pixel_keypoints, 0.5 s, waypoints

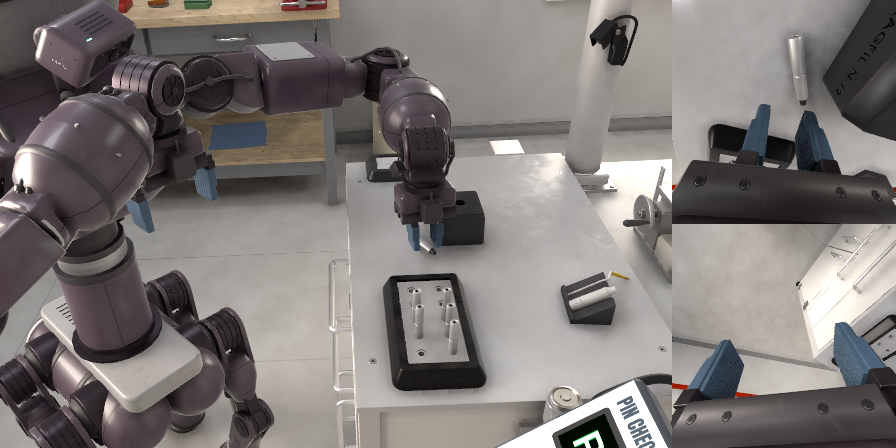R -223 -28 910, 5 82 56, 70 -43 57, 94. L 156 25 1152, 7 86 51, 98 -16 12, 29. Camera 724, -5 -82 -56

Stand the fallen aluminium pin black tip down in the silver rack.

R322352500 L566409535583493533561506523
